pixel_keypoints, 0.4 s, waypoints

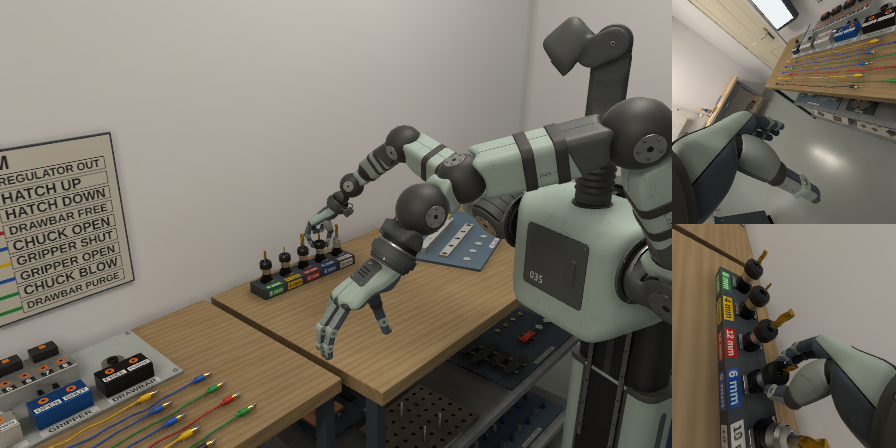R -48 57 1671, 2 94 34, -99 -2 12, 26, tips 12 20 104, 20 59 105, 5 58 104, -9 34 51. L 27 158 792, 3 94 35, 91 -17 38, 81, tips 13 10 103, 18 -89 104, 3 -89 105, -11 -90 102. Base. Camera 1579, -3 -94 -35

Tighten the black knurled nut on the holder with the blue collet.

R481470499485530494480525506t502504500i500498500m500499500r500501497 L517549500549653500485680500 B500500500
